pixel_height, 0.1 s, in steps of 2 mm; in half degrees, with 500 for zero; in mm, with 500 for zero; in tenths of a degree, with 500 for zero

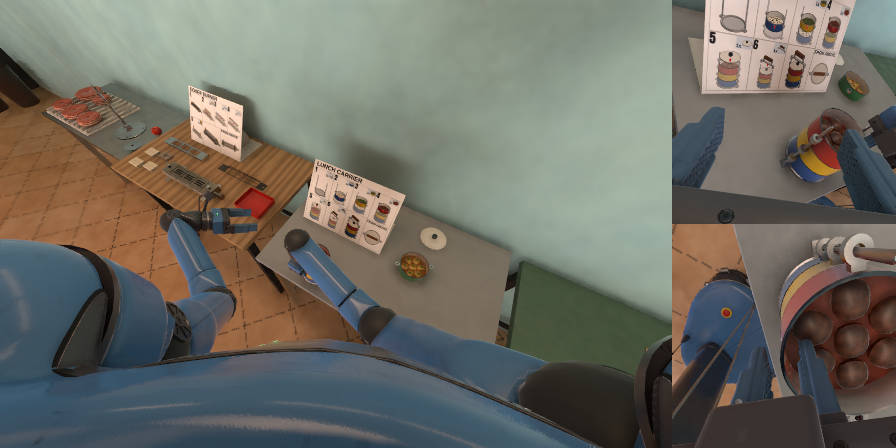R -113 800 316, 0 100 1, 53 -1 85, 26. L -309 671 455, 84 43 33, 48 -31 -82, 94. Base. Camera 1758, 0 84 54, 100 0 0

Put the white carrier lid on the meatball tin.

R305268481 L250219543 B500500500
